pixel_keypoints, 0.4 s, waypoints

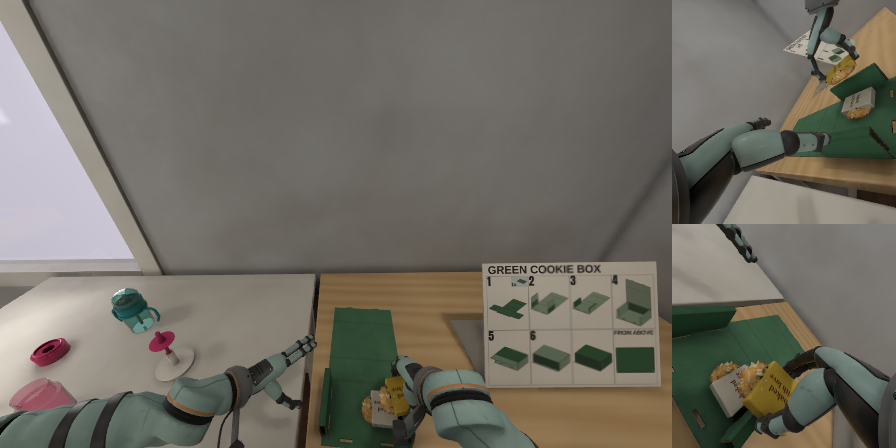R 138 344 457, 2 88 48, -14 -47 87, 58, tips 12 4 105, 18 75 106, 3 76 105. L -101 334 486, 27 68 69, -63 66 -41, 81, tips 68 -26 87, 22 -120 81, 4 -129 86. Base. Camera 1382, -2 -87 -48

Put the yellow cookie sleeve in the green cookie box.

R553711551549785564545734530t501519499i500486499m500494500 L426707500t500500500i500500500m500500500 B500500500
